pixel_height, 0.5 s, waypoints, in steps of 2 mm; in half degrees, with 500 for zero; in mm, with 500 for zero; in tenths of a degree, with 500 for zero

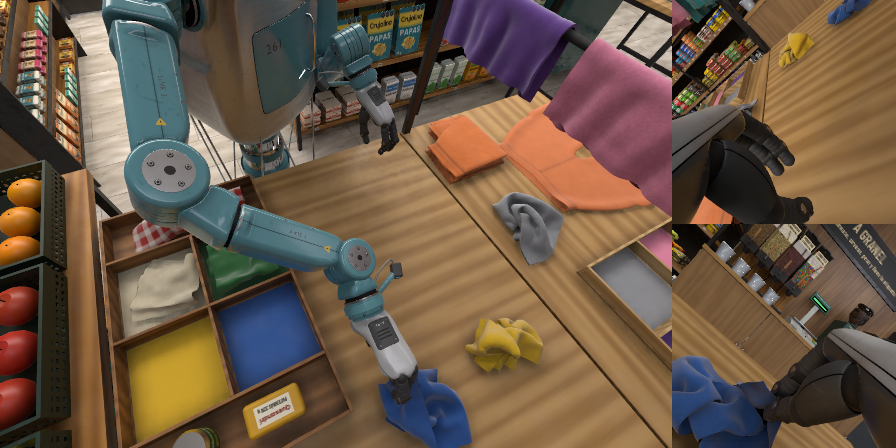R 125 552 34, 21 84 -51, 32 -55 -78, 0, tips 15 40 126, 22 48 125, 6 48 126. L 118 526 570, 6 100 -6, -70 9 70, 36, tips 15 -21 124, 21 -72 125, 4 -72 125. Base. Camera 1379, 3 85 53, 100 -4 0

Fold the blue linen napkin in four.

R404383429505501502500t503532486i497481491m499489494 L374143427500500500501t500500500i500500500m500500500
